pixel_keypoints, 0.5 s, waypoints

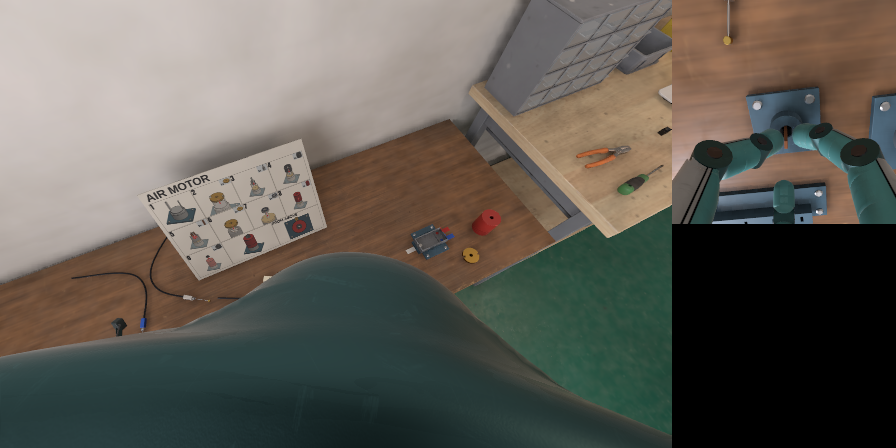R -466 358 716, 0 44 90, 98 19 -10, 32, tips 0 -10 153, 15 9 155, -39 23 153. Base. Camera 840, 0 -44 -90

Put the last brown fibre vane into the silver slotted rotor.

R283710500308707499323712500t500502500i490494496m500500500 B500500500
